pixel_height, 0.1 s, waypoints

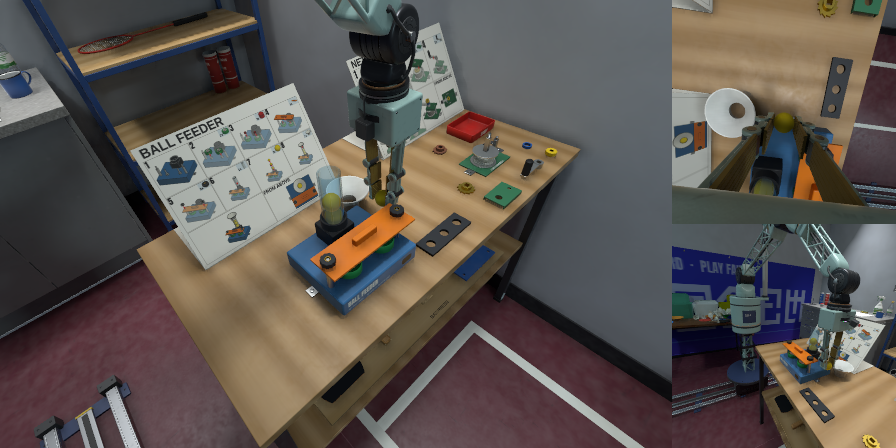R 68 517 620, 1 100 2, 66 0 -75, 38. Base. Camera 626, -6 70 71, 100 8 0

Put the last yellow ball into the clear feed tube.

R381175161499500501490 B500500500
